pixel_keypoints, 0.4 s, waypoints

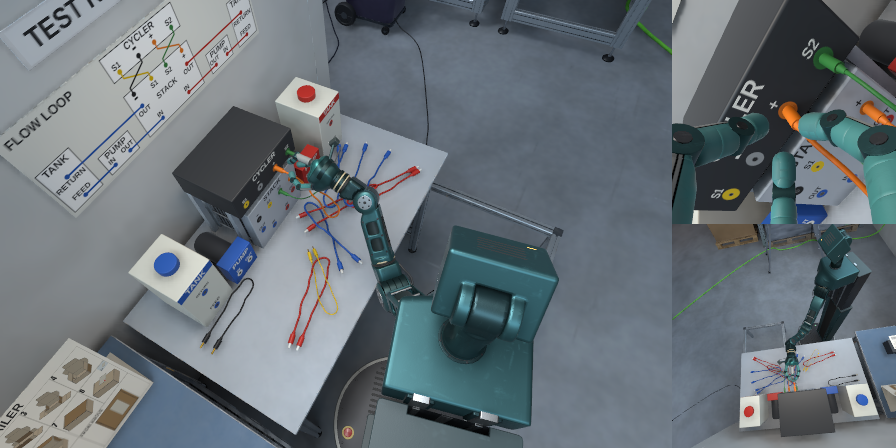R -118 -165 1181, -74 -26 62, 39 58 72, 27, tips 0 -22 152, 18 11 152, -19 11 152. Base. Camera 2055, -6 -50 -86

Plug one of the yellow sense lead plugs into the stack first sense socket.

R489411423454404439462417434i500500500m501499500 B500500501
